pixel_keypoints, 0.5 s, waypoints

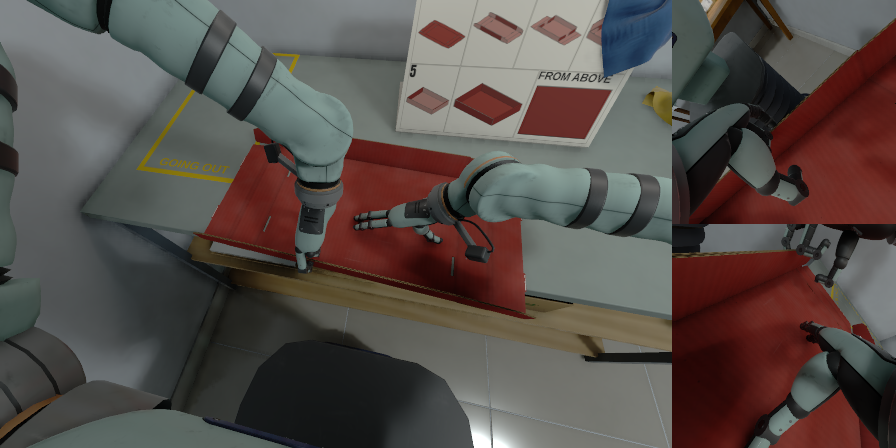R 123 24 502, 6 45 89, -97 -19 16, 81, tips 11 -32 88, 22 122 80, -2 126 88. L -35 35 448, 9 30 95, 19 -94 28, 31, tips 13 -12 91, 13 -75 93, 3 -36 52. Base. Head 12 48. Camera 1237, -5 -46 -89

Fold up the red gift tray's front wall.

R572475525585528519538514518t501501501i500501500m504488511 L467480538483502522479531531t500500500i500508498m500500500 E499500
